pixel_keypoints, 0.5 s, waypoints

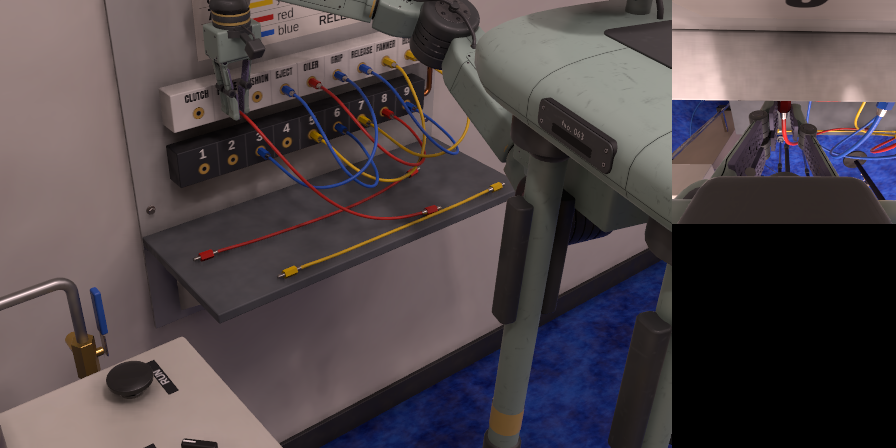R -174 -209 1457, -1 83 55, 80 -32 50, 14. Base. Camera 1637, -1 -85 -53

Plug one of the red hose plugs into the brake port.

R395222505393320508403315503 B500500500
